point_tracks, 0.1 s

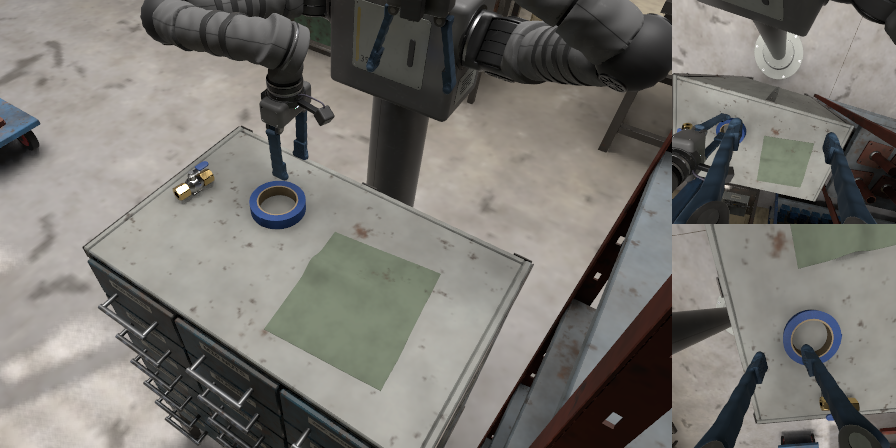R -90 -124 1036, -1 66 75, -52 63 -57, 54. L 127 -257 898, -1 66 75, 89 35 -29, 124. Camera 778, 1 -66 -75
0: (285.9, 110.2, 0.947)
1: (300.0, 149.8, 1.058)
2: (278.4, 171.2, 1.015)
10: (418.9, 4.0, 0.808)
11: (449.8, 84.0, 0.877)
12: (371.2, 61.7, 0.919)

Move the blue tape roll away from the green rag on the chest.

0: (285.8, 110.1, 0.947)
1: (300.0, 150.0, 1.058)
2: (278.3, 171.2, 1.016)
